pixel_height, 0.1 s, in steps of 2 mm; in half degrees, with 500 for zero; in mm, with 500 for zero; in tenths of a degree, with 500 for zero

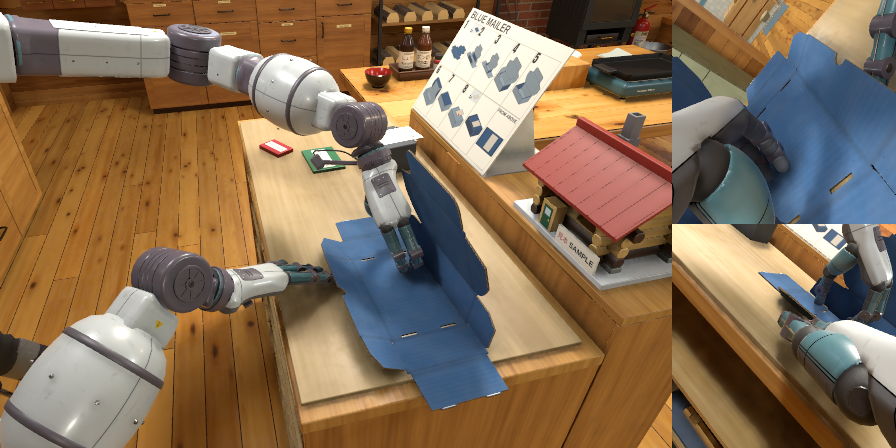R -117 631 604, 14 98 11, 78 -17 60, 35, tips 72 128 92, 38 177 120, 6 190 126. L 115 576 735, 28 96 5, -27 3 96, 58, tips 21 -19 153, 30 -97 154, 6 -97 154. Base. Camera 1388, 0 57 82, 100 1 0

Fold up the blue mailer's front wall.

R273319380500500500501t500500500m500500500 L396254401500501501499t503499500i501500501m500500500 B500500500
